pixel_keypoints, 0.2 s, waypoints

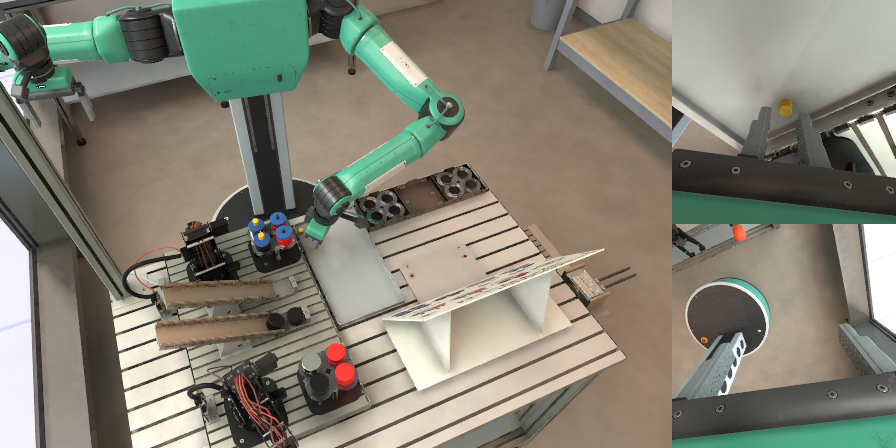R -633 -246 1173, 1 61 79, -98 17 -13, 110. L -54 42 1354, -22 52 82, -40 72 -56, 27. Base. Camera 1926, -1 -62 -78

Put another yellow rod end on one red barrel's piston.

R205276500 L488486500 B500500500
